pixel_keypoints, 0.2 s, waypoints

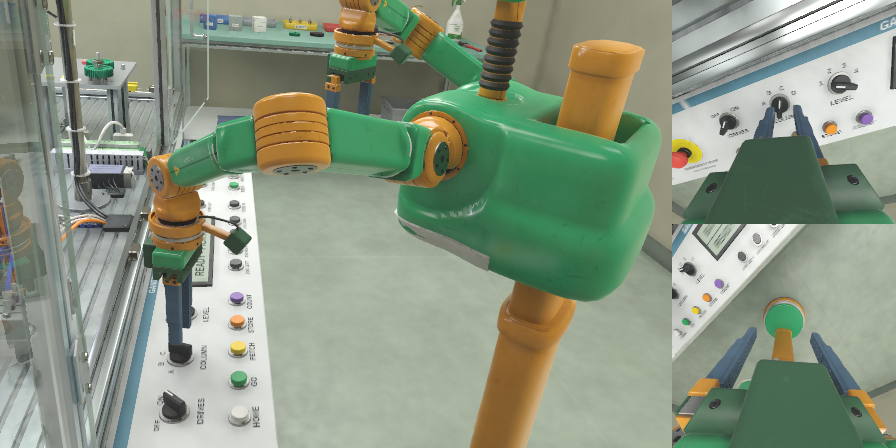R 16 -146 985, -9 89 44, 58 -31 75, 80. L -216 143 808, -10 89 44, 9 -43 90, 27. Camera 1314, 9 -89 -44

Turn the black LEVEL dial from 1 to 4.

R516262500491379500525361500 L343519521344617518346645522
